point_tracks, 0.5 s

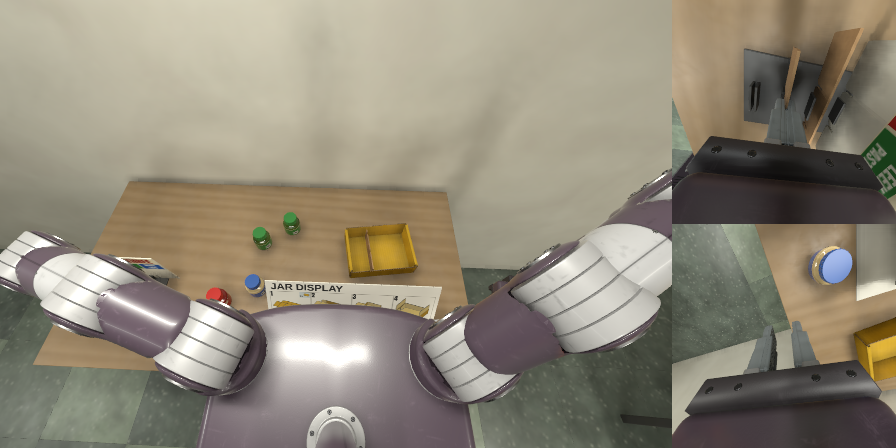R 419 219 744, 0 51 86, -98 -16 9, 24. L -626 233 862, 1 51 86, 4 -86 50, 2. Base. Camera 913, 0 -51 -86
0: (519.2, 292.8, 0.640)
1: (502.4, 307.6, 0.742)
2: (484.9, 304.5, 0.746)
10: (102.0, 286.9, 0.758)
11: (131.6, 295.5, 0.867)
12: (128.7, 302.7, 0.856)
base: (0.000, 0.000, 0.000)

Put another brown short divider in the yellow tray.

0: (519.3, 292.8, 0.640)
1: (502.4, 307.7, 0.742)
2: (485.0, 304.5, 0.746)
10: (96.8, 284.3, 0.741)
11: (127.7, 293.1, 0.850)
12: (124.5, 300.9, 0.838)
